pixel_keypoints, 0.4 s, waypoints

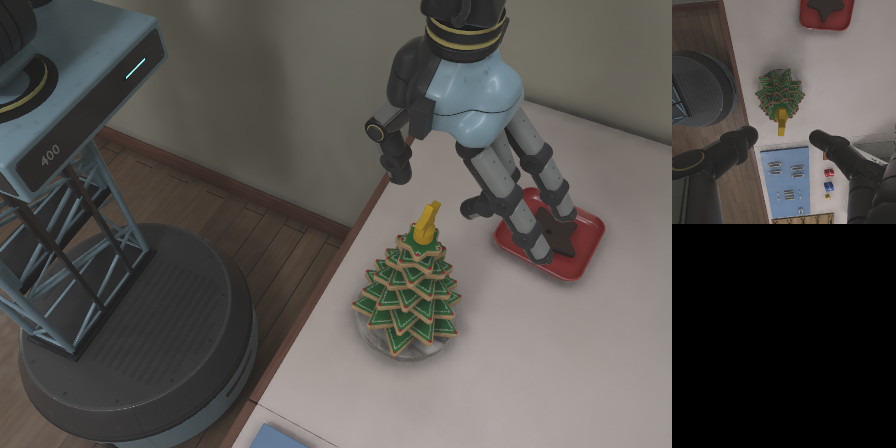R 107 -41 576, 3 60 80, 81 45 -37, 62, tips 0 -44 175, 30 124 157, 0 42 178, -30 125 157. Camera 759, 0 -58 -81

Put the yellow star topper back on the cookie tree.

R598237432544363450626418438t500492500i500500500m500507500r500500500
